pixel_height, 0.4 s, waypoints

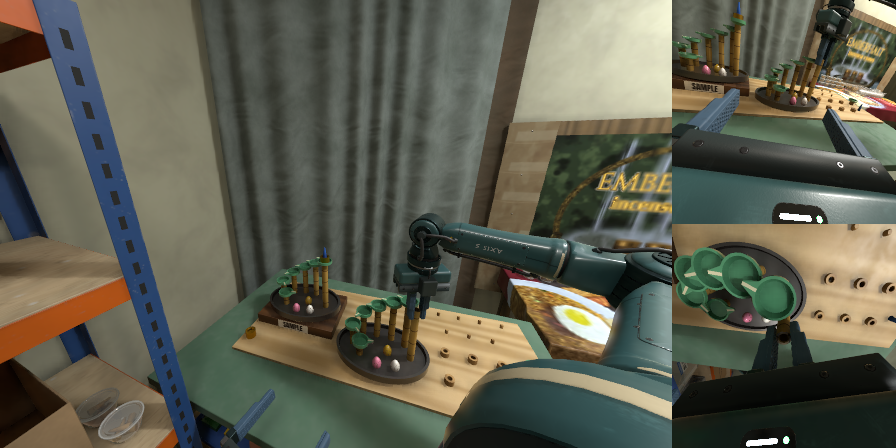R 190 363 440, 0 100 0, 100 0 5, 17. L -70 419 251, 54 -7 84, 84 0 -54, 110. Base. Head -38 18. Camera 530, 0 31 95, 100 0 0

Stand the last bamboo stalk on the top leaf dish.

R415312166500500500511 L292418111
